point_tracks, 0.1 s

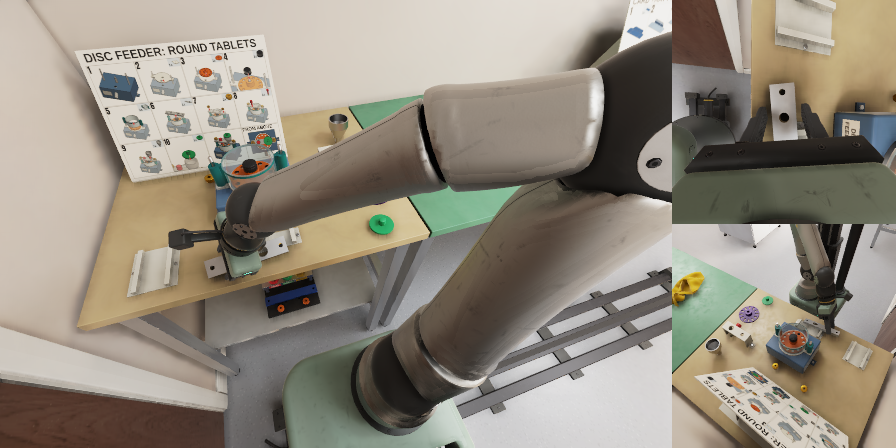R -219 75 524, -49 42 76, -37 -89 25, 49. Base. Camera 485, 0 -62 -79
0: (239.0, 238.1, 0.433)
1: (230.9, 276.6, 0.516)
2: (221.9, 244.7, 0.533)
base: (0.000, 0.000, 0.000)

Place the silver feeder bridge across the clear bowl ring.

0: (238.8, 238.6, 0.434)
1: (228.0, 267.5, 0.521)
2: (224.2, 254.0, 0.529)
